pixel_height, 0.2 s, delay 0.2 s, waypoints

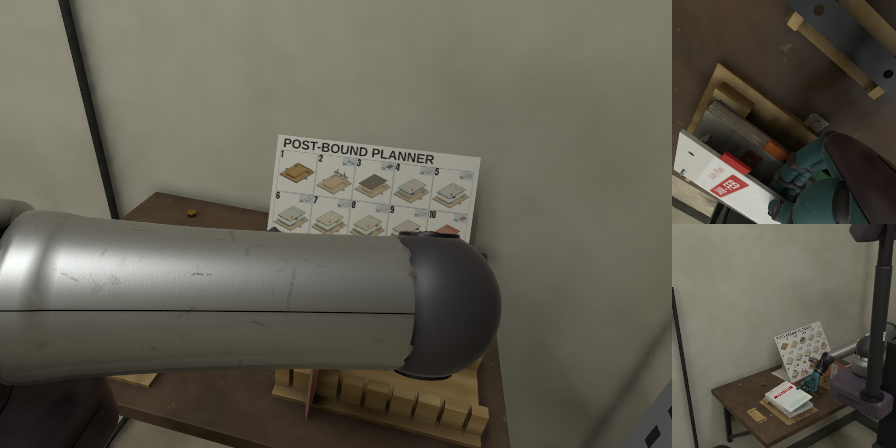R -252 505 547, -97 7 24, 7 100 -4, 0, tips 15 40 124, 24 54 125, 7 53 125, -10 42 56, -22 41 51. Base. Camera 592, 4 53 84, 100 -7 0

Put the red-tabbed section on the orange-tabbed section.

R165296077492501465500t503525489i498490496m499490495r500500500l501499501 B500500500
